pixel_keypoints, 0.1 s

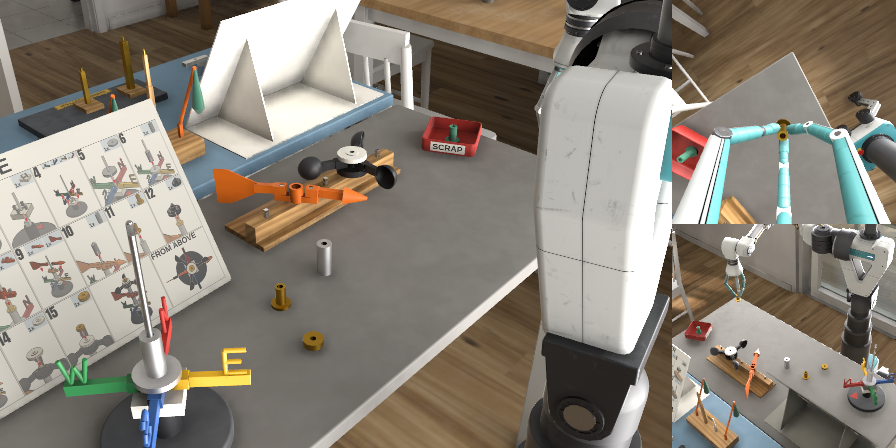R 404 -147 1336, 0 83 55, -22 54 -81, 10, tips 0 -13 199, 8 6 199, -10 6 199. Base. Camera 1462, 0 -83 -55

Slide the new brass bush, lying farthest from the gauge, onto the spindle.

R689260474680354472679361478t500512496i485490494m514491494 B500500500
